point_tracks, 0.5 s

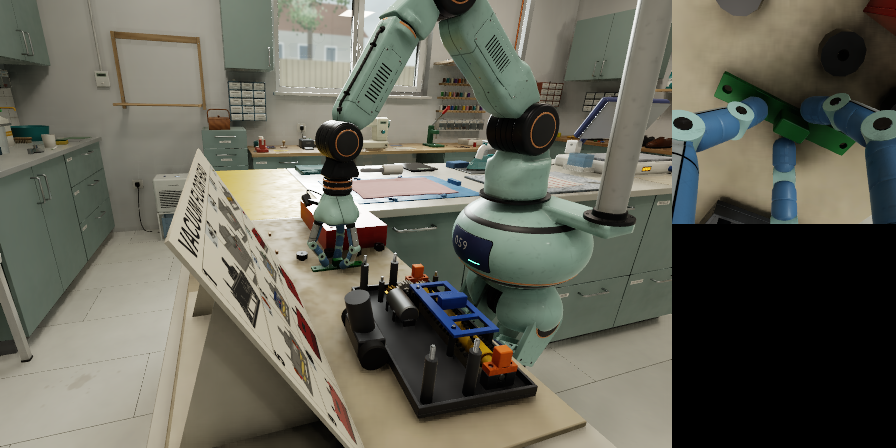R -1 76 766, -3 94 34, 95 -8 30, 28, tips 0 -22 147, 19 11 146, -19 11 146. Base. Camera 353, 2 -94 -33
0: (335.9, 205.2, 0.725)
1: (323.6, 259.5, 0.759)
2: (344.8, 257.1, 0.773)
3: (0.000, -0.022, 0.147)
4: (0.019, 0.011, 0.146)
5: (-0.019, 0.011, 0.146)
base: (0.000, 0.000, 0.000)

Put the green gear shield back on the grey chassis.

0: (335.9, 205.1, 0.725)
1: (327.4, 259.1, 0.761)
2: (341.2, 257.5, 0.771)
3: (0.000, -0.012, 0.147)
4: (0.012, 0.007, 0.146)
5: (-0.012, 0.007, 0.146)
